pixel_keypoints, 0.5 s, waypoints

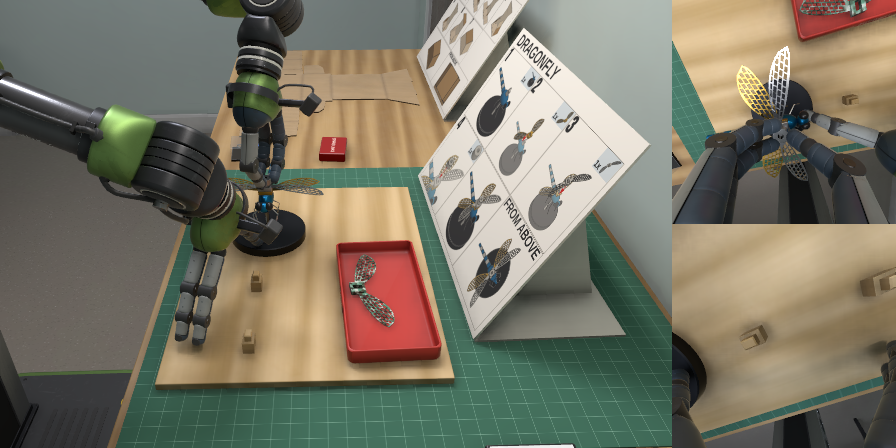R -144 88 831, 1 83 56, -29 53 -79, 126, tips 0 -102 127, 12 102 129, -12 101 129. L -103 -68 892, 1 84 54, -29 52 -80, 5, tips 0 11 144, 12 -11 146, -12 -11 146. Base. Camera 544, 0 -84 -54

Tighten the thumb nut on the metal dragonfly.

R383489506413559503364656499t500501500i500500500m500500499 L421306500423429504432422496t500475486i500519491m500519491 B500500500
